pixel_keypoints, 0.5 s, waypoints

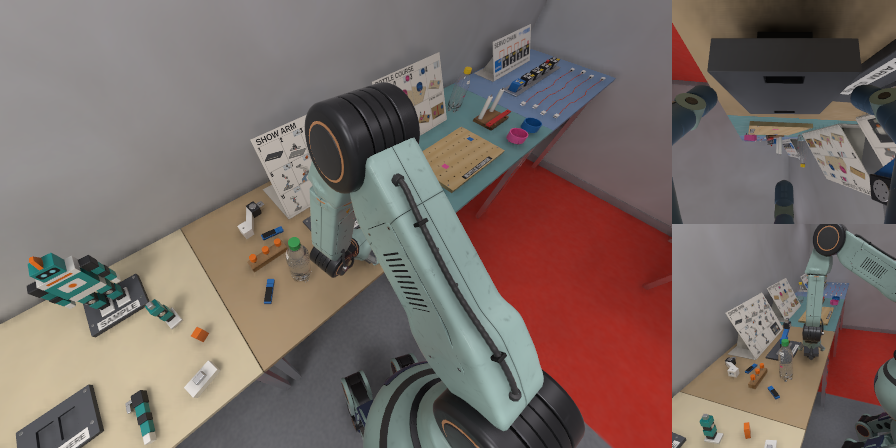R 107 44 820, 47 -12 87, -49 -86 15, 113, tips 0 -64 147, 56 32 147, -55 32 147. Base. Camera 780, 0 -58 -82

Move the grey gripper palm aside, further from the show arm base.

R521528528547546525524490525t500500500i500500500m500500500 B500500500
